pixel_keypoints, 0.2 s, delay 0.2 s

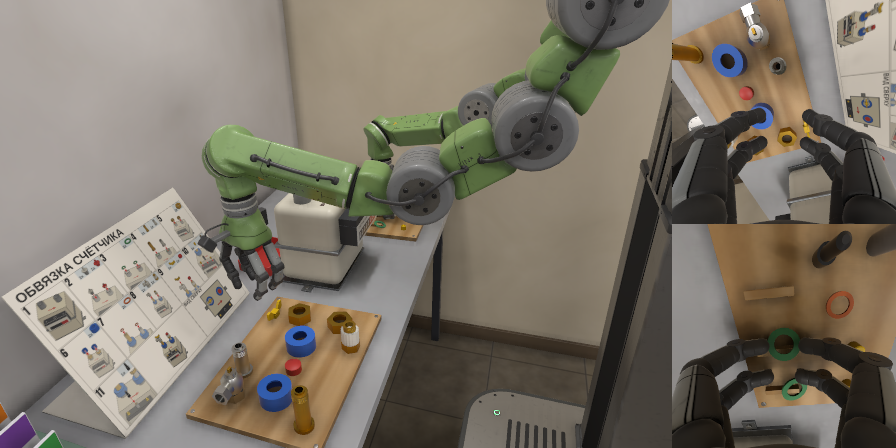R 134 -21 1429, 5 90 43, 91 14 -40, 28, tips 18 -22 131, 18 22 130, -18 19 129, -18 -19 129. L -150 109 896, 8 88 46, -75 -25 61, 40, tips 18 28 146, 18 -28 147, -18 -28 146, -18 28 146. Base. Camera 1370, -7 -88 -46

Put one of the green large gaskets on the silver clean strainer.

R544431500539487498550489502t500503499i500497499m500500500r500500500 L401567484400639487423660483t500500501i500500500m500500500r500500500 B500500500
